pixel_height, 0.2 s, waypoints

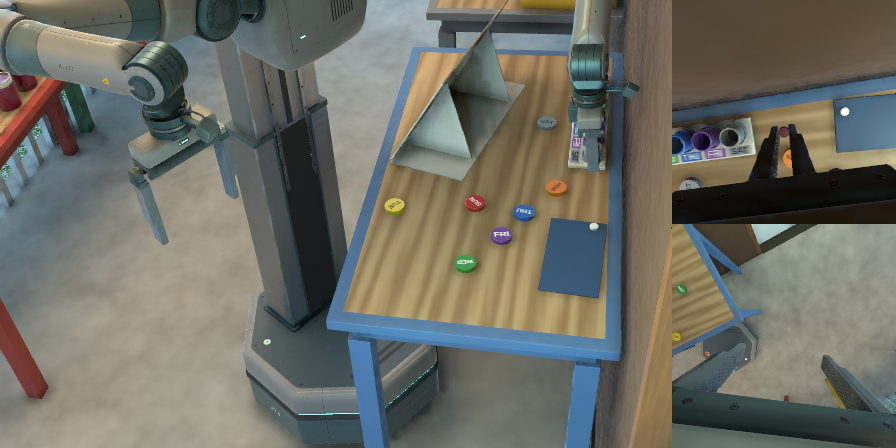R -322 898 1040, 0 100 0, -74 0 -68, 128. L 430 1276 1530, 12 99 -3, -24 0 -97, 16. Base. Camera 1356, -8 67 74, 99 11 0

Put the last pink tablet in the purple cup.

R196211459500500500500 L594140086500500500484 B500500500
